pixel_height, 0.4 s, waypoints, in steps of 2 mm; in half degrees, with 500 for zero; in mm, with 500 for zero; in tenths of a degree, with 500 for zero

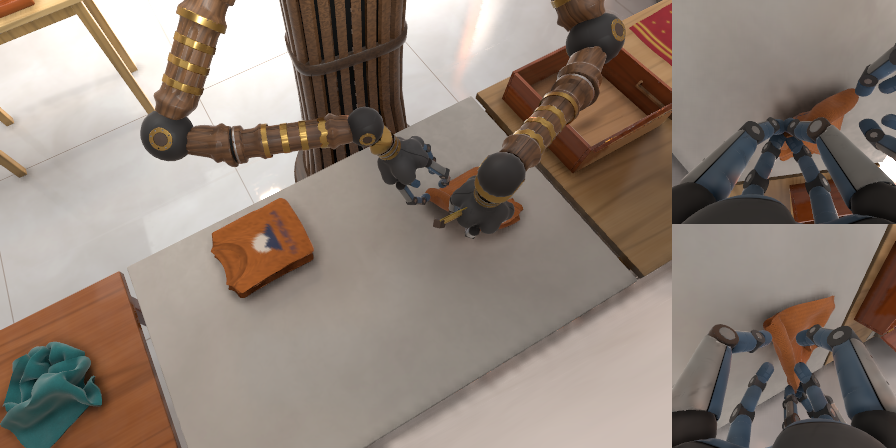R 168 986 573, 57 82 -3, 77 -55 -33, 55, tips 0 -38 179, 37 0 179, 0 37 179, -37 0 179. L 261 978 454, 3 99 13, -94 -1 34, 2, tips 0 11 180, 8 0 180, -2 -10 181, -18 -2 178. Base. Camera 1855, -7 90 42, 100 7 0

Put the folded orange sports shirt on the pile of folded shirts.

R421183428524483499524t500488500i512500500m500512500r487500500 L470221439500500500498t500487493i483501489m503520489r515501492
